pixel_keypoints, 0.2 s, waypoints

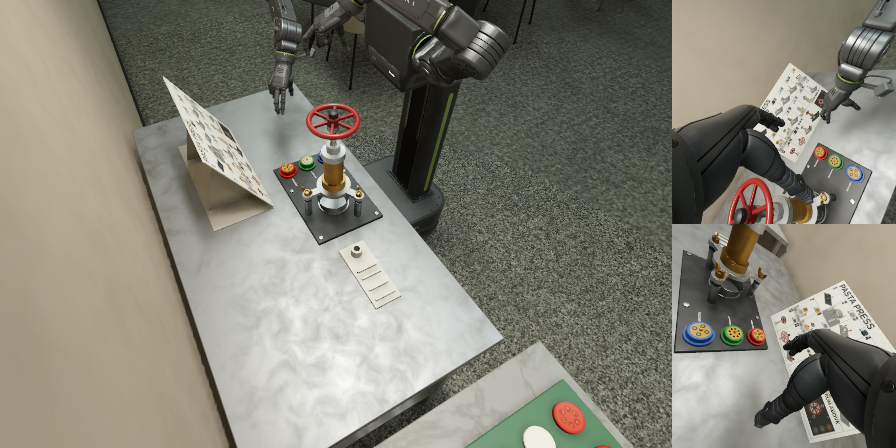R -162 -393 1227, 0 61 80, -29 76 -58, 81, tips 13 -11 103, 20 89 104, 6 89 105, -8 34 55, -17 33 50. L -22 -447 970, 0 60 80, 100 -4 3, 81, tips 13 11 103, 20 -89 105, 5 -90 105, -8 -34 56, -18 -33 50. Base. Camera 916, 0 -60 -80

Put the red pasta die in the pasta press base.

R445248509455287508445313509t500500500i500500500m500500500r500500500l500500500 L490163500510238500471239500t500500500i500500500m500500500r500500499l500500500 B500500500
